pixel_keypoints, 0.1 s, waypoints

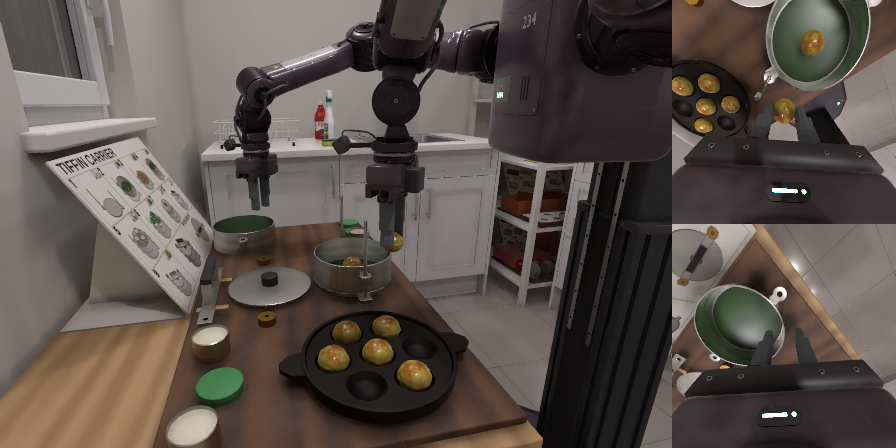R -192 -52 945, 2 95 31, 43 -29 86, 30. L 91 19 606, 2 95 30, 48 -27 83, 32. Base. Camera 1115, -2 -95 -31

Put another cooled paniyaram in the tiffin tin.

R420397501418472500430465500 L527398619537493597517500631 B501500500
